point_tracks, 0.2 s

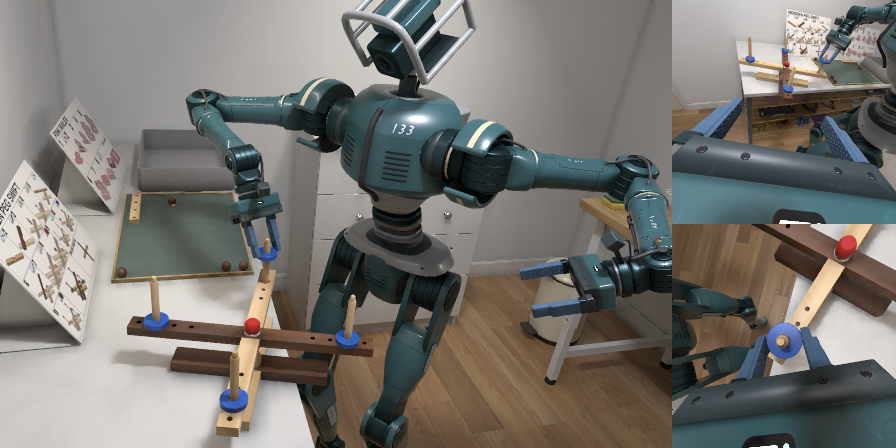R -158 58 1231, 24 97 9, -73 24 -63, 46. L 345 118 956, -95 20 24, 14 -43 89, 110. Base. Camera 796, 10 -89 -44
0: (251.8, 197.0, 1.221)
1: (277.0, 244.6, 1.252)
2: (253.3, 252.5, 1.211)
10: (605.0, 278.3, 0.927)
11: (525.4, 271.5, 1.014)
12: (539.2, 311.4, 0.898)
base: (0.000, 0.000, 0.000)

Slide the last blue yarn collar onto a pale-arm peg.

0: (252.0, 210.7, 1.235)
1: (275.2, 258.1, 1.263)
2: (255.2, 265.1, 1.227)
10: (604.8, 278.3, 0.927)
11: (525.2, 271.4, 1.014)
12: (539.0, 311.3, 0.898)
